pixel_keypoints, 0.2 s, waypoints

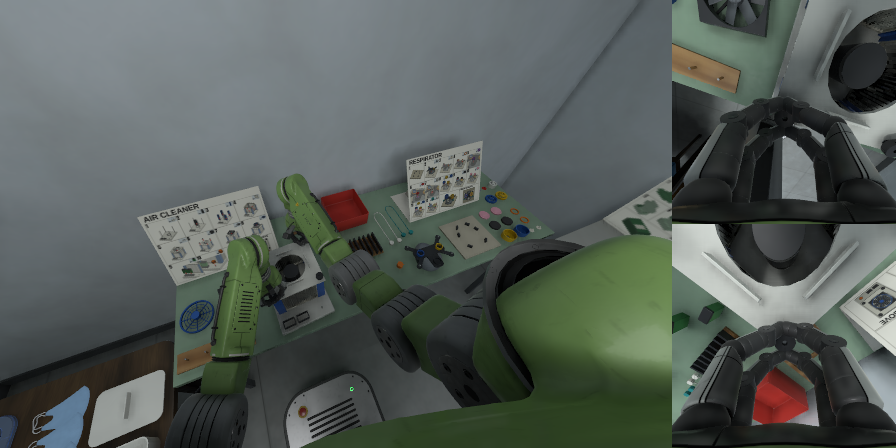R -122 57 863, 0 62 78, -93 -29 23, 0, tips 18 -4 146, 18 3 144, -18 5 146, -18 -3 146. L -201 224 731, 0 62 79, 74 -53 41, 0, tips 18 3 146, 18 -6 146, -18 -3 146, -18 6 146. Base. Head -21 52. Camera 888, 0 -62 -79

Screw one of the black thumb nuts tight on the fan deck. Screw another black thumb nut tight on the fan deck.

R462491501469525495464517506t500524485i500468478m500464475r500534475 L426580501439604497433606503t500476485i500537475m500535475r500464475 B500500500
